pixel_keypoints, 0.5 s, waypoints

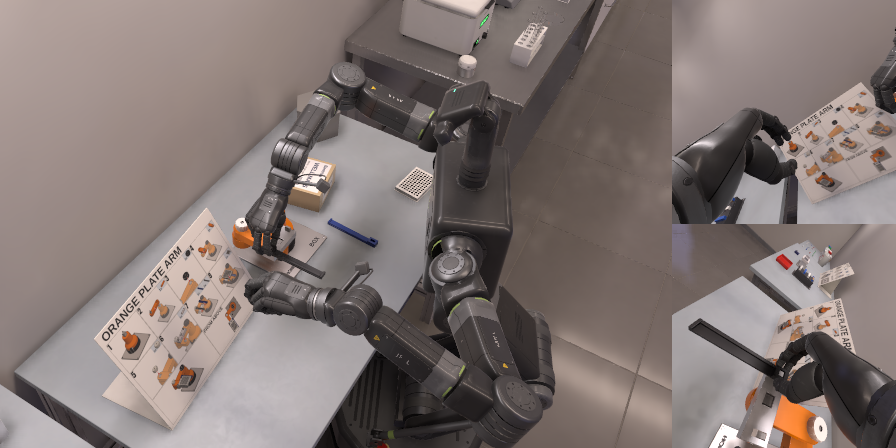R -156 52 1584, -7 71 70, -49 59 -65, 14, tips 15 34 124, 23 63 125, 6 63 125, -10 43 56, -22 42 50. L -139 152 1292, -54 41 73, 74 64 19, 30, tips 15 -24 124, 24 -69 126, 6 -69 125, -10 -40 66, -22 -40 59. Base. Camera 1423, 7 -68 -73

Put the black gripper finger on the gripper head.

R434475499439523501429539498t500496500i500504500m500504501r500500500l500500500 L460583500439627500419603500t500500501i501500500m500500500r500500500l500500500 B500500500
